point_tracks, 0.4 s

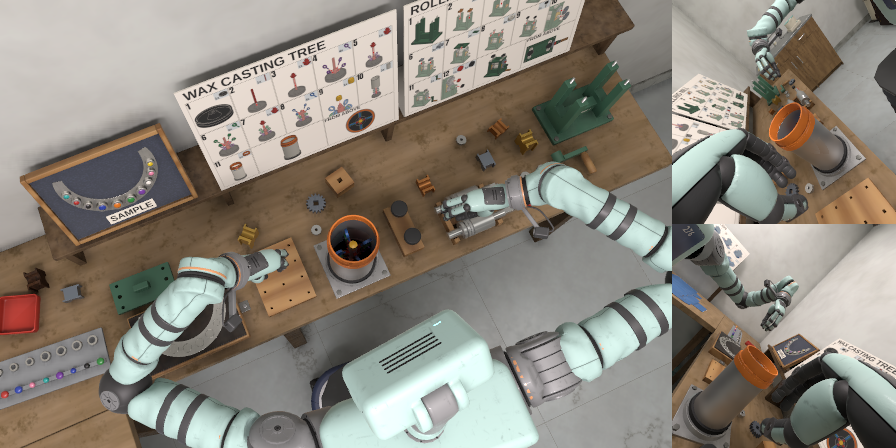R 234 -16 1167, -49 32 81, -87 -13 -48, 18, tips 13 24 104, 18 55 105, 4 55 105. L -122 89 1112, 2 24 97, -83 55 -11, 18, tips 13 -24 104, 17 -55 106, 3 -55 106. Base. Camera 1337, 0 -28 -96
0: (496.2, 193.3, 1.070)
1: (460.3, 216.3, 1.176)
2: (445.5, 213.6, 1.158)
3: (0.013, 0.024, 0.104)
4: (0.018, 0.055, 0.105)
5: (0.004, 0.055, 0.105)
10: (261.3, 258.9, 0.995)
11: (261.9, 275.9, 1.109)
12: (279.1, 264.5, 1.114)
13: (0.013, -0.024, 0.104)
14: (0.017, -0.055, 0.106)
15: (0.003, -0.055, 0.106)
base: (0.000, 0.000, 0.000)

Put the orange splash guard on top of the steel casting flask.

done
